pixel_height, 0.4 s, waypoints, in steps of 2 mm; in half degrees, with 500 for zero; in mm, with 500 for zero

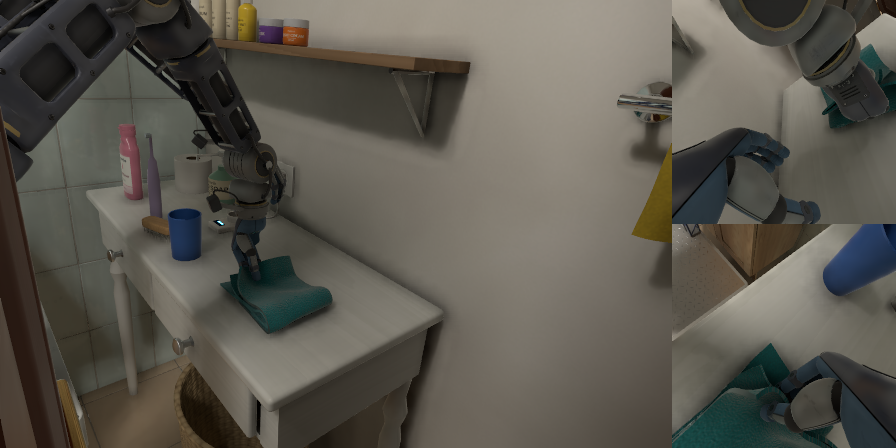R -123 408 714, 39 77 -51, -45 64 62, 1, tips 13 28 105, 18 42 105, 3 40 106, -10 37 100. L -140 308 885, 3 100 1, -96 3 30, 55, tips 13 -5 104, 17 -73 105, 4 -73 105, -10 -74 103. Camera 1200, 3 38 93, 100 -8 0

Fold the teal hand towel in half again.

R252272398500500500499t504535482i497481490m501489494r500500500 L259195446500500500499t500500500i500500500m500500500r500500500
